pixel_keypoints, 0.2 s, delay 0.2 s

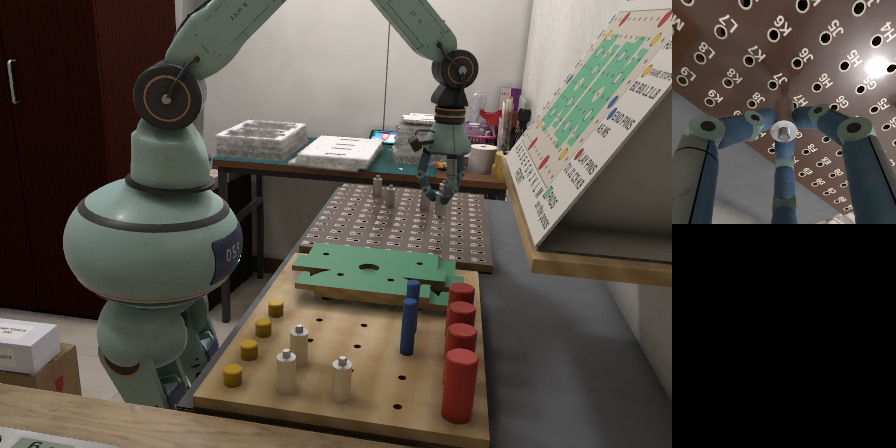R 215 -57 1232, -4 95 32, -12 -32 94, 15, tips 0 -16 145, 14 8 146, -12 7 145. Base. Camera 1311, 3 -95 -32

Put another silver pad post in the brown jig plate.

R611383521607470526604466515t500519490i475482482m522487484
